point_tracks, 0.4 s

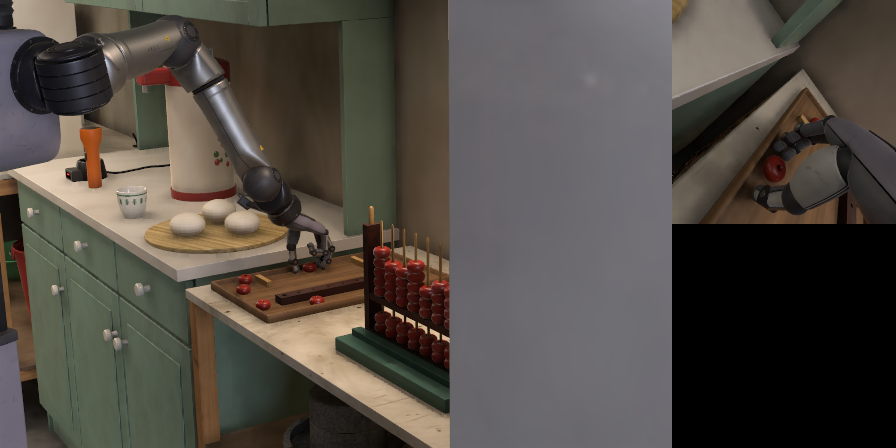R -52 78 2122, 3 97 25, 86 -15 49, 40, tips 13 13 105, 20 65 106, 5 65 105, -9 34 56. Base. Camera 628, -3 -97 -25
0: (305.5, 202.4, 2.092)
1: (294.0, 266.7, 2.107)
2: (321.3, 261.3, 2.136)
3: (0.013, 0.013, 0.105)
4: (0.020, 0.065, 0.106)
5: (0.005, 0.065, 0.105)
6: (-0.009, 0.034, 0.056)
base: (0.000, 0.000, 0.000)

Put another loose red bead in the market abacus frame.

0: (305.5, 202.3, 2.092)
1: (297.0, 266.0, 2.110)
2: (318.6, 261.7, 2.133)
3: (0.013, 0.020, 0.105)
4: (0.020, 0.057, 0.106)
5: (0.005, 0.058, 0.105)
6: (-0.008, 0.034, 0.056)
